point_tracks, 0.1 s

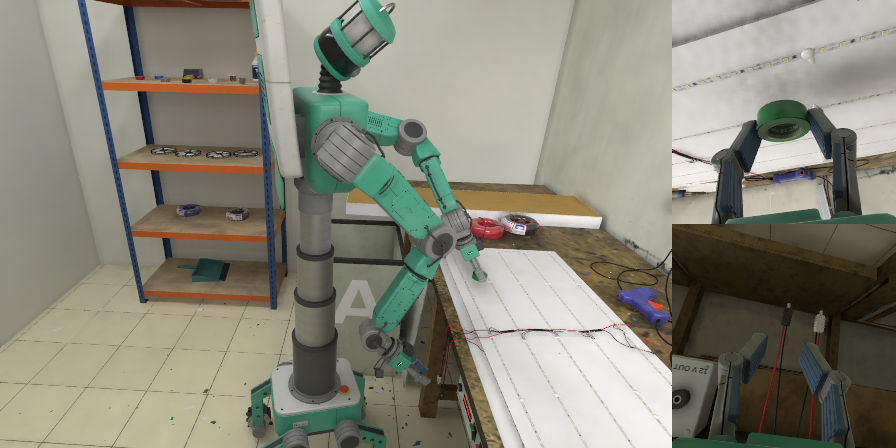R 267 457 1217, 75 62 22, 6 -40 92, 35. L 489 169 1371, 48 82 31, 9 -40 91, 48. Base. Camera 1558, 2 -92 -40
0: (395.0, 352.3, 1.191)
1: (424.9, 381.0, 1.192)
2: (422.3, 367.5, 1.242)
10: (465.4, 244.3, 1.333)
11: (476.4, 267.8, 1.401)
12: (481.2, 278.0, 1.340)
base: (0.000, 0.000, 0.000)

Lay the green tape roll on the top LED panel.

0: (392.3, 360.9, 1.205)
1: (425.4, 386.2, 1.201)
2: (422.8, 372.8, 1.251)
10: (466.6, 250.7, 1.343)
11: (477.9, 274.4, 1.406)
12: (482.0, 283.3, 1.353)
